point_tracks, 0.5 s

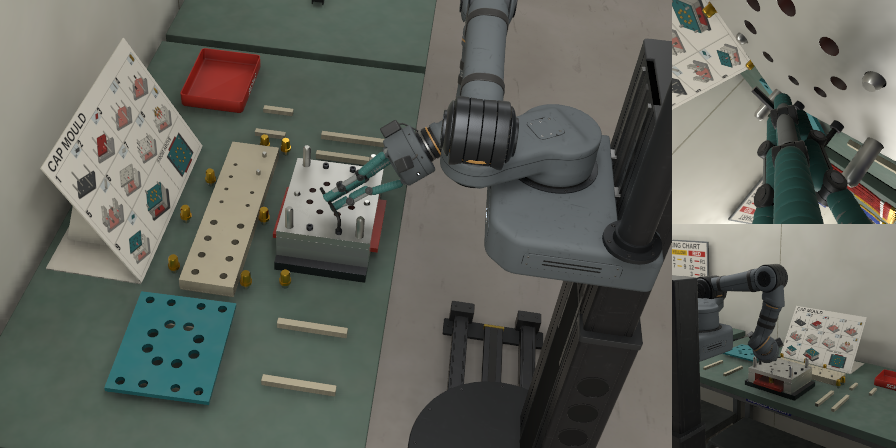R -6 -47 1740, -86 49 17, 43 49 76, 11. Base. Camera 1304, 4 -72 -70
0: (386.2, 167.3, 1.720)
1: (328.5, 194.2, 1.728)
2: (335.6, 202.6, 1.752)
base: (0.000, 0.000, 0.000)

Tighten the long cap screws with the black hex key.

0: (390.6, 168.4, 1.717)
1: (333.2, 194.4, 1.734)
2: (337.8, 200.1, 1.749)
